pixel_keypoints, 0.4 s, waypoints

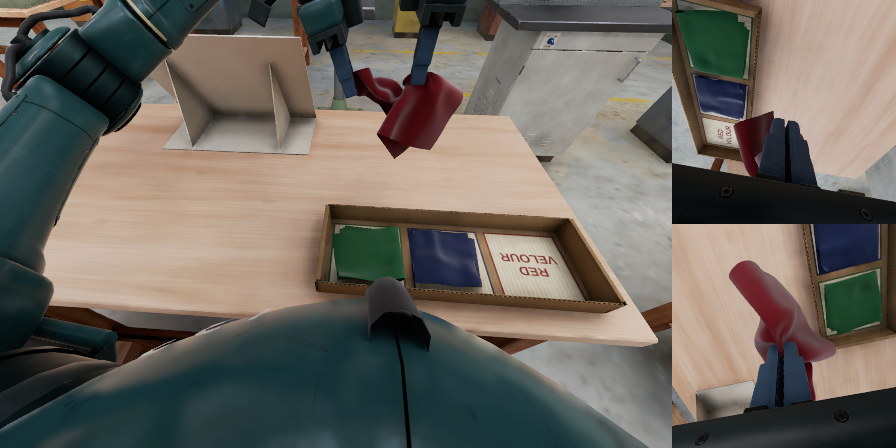R 126 -230 388, 0 61 79, -9 79 -61, 3. L 22 -222 411, 34 60 72, 9 -78 61, 2. Base. Head 10 52. Camera 441, 0 -62 -79

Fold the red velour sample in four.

R605138539579283531581295525 L493123419499267461497278452 B500500500 E499500
